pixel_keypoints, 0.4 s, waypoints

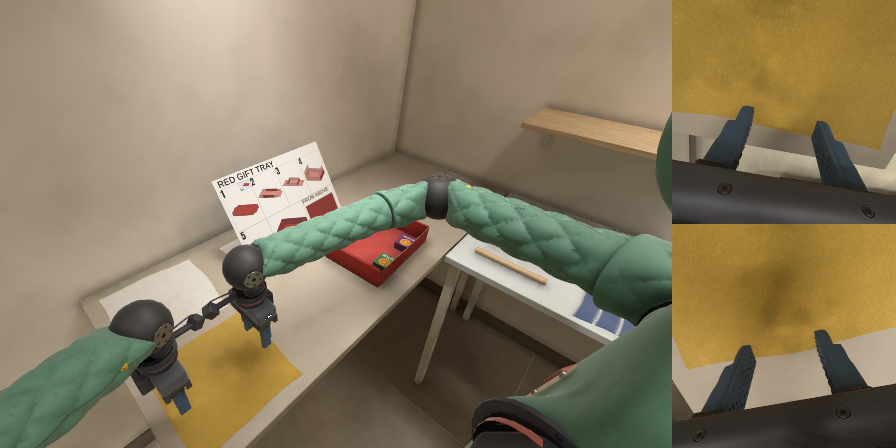R -183 254 758, -3 81 58, -74 -41 54, 56. L -313 334 639, -3 81 58, 73 41 -55, 55. Base. Camera 701, 3 -82 -58

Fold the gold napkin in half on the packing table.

R417625529432690527413661526 L328718533354787531336747529 B500500500
